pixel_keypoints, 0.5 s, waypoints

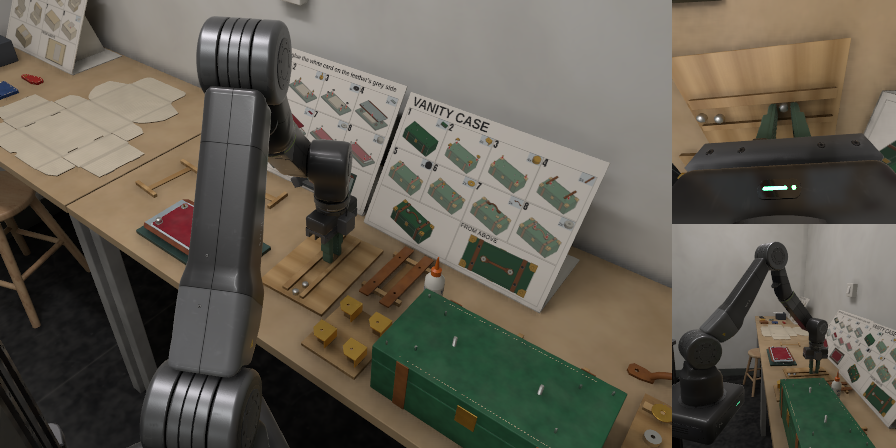R -8 59 1206, 0 77 63, 59 -51 63, 19. Base. Camera 834, 0 -77 -64

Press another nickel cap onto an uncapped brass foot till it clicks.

R495473500493545505498538495
